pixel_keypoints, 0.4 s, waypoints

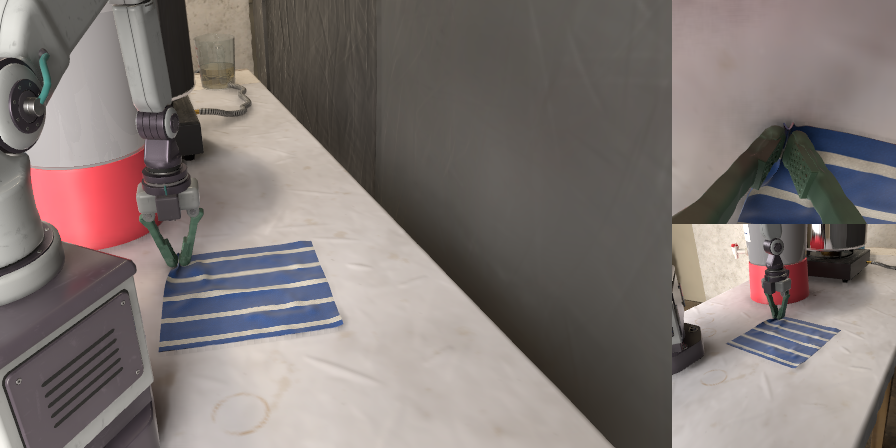R -246 50 961, 1 88 47, 98 -11 18, 2. Camera 502, -1 -89 -47

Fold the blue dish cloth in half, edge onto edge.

R338425481342533483354531481
